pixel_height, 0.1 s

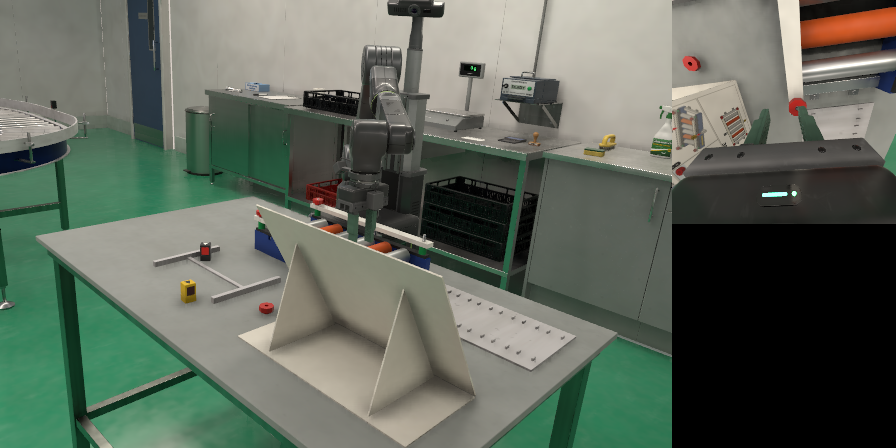R 80 418 1185, 1 100 -2, 74 0 68, 41. Base. Camera 569, 2 31 95, 100 -6 0

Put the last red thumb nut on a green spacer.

R355238150498481500505
